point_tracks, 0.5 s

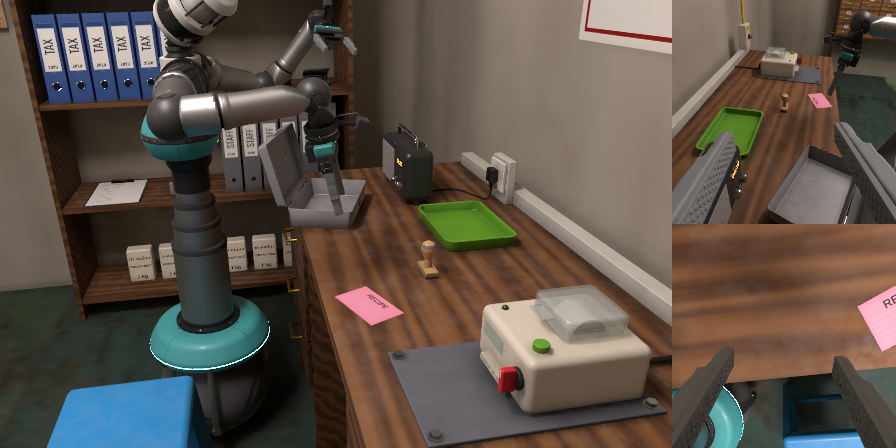R 6 -53 1216, 22 85 48, -5 50 -87, 79. L 10 -501 1656, 29 61 -73, -94 3 -35, 80. Camera 588, -2 -92 -39
0: (325.1, 146.0, 1.159)
1: (339.1, 187.5, 1.259)
2: (336.9, 209.2, 1.173)
10: (326.7, 33.3, 1.744)
11: (322.0, 47.4, 1.639)
12: (354.5, 50.1, 1.674)

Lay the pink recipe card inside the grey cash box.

0: (332.1, 171.7, 1.136)
1: (358.7, 216.6, 1.214)
2: (341.3, 236.8, 1.132)
